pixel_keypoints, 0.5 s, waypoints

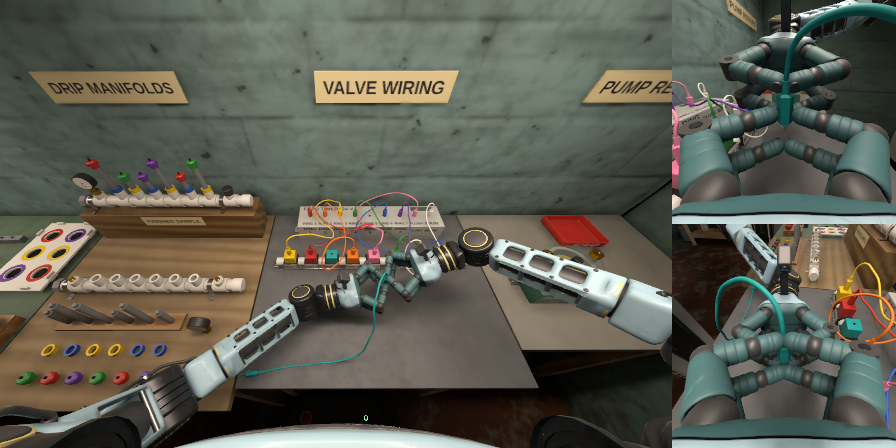R 115 140 548, -89 40 23, -17 -74 65, 0, tips 19 -7 107, 19 7 107, -19 5 107, -19 -5 107. L 136 150 565, 98 -21 2, 17 74 -65, 11, tips 19 14 109, 19 -13 109, -19 -8 109, -19 8 109. Base. Head 0 49. Camera 649, 0 -66 -75

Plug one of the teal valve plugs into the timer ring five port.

R594557500t500511491i500484485m500483484r500517484 L506602499554592506552582493t500496498i500505497m500503497r500496497 B500500500
